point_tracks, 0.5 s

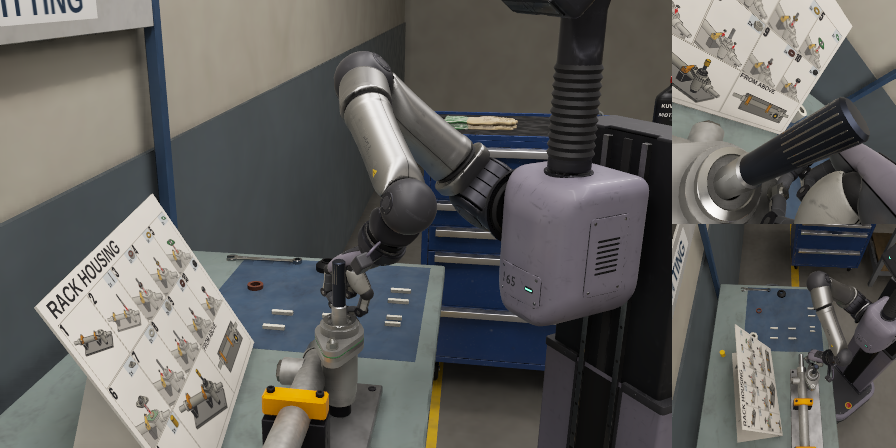R 14 127 997, 1 95 31, -71 -22 67, 0, tips 14 29 89, 16 46 91, 5 37 55, -8 35 49. Base. Camera 572, -1 -95 -31
0: (344.7, 232.9, 0.960)
1: (350.2, 316.1, 0.991)
2: (339.9, 311.8, 1.004)
3: (0.014, 0.029, 0.089)
4: (0.016, 0.046, 0.091)
5: (0.005, 0.037, 0.055)
6: (-0.008, 0.035, 0.049)
base: (0.000, 0.000, 0.000)

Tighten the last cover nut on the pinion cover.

0: (344.7, 233.1, 0.960)
1: (354.3, 318.0, 0.986)
2: (336.0, 310.4, 1.009)
3: (0.014, 0.019, 0.090)
4: (0.014, 0.059, 0.091)
5: (0.005, 0.037, 0.061)
6: (-0.008, 0.033, 0.054)
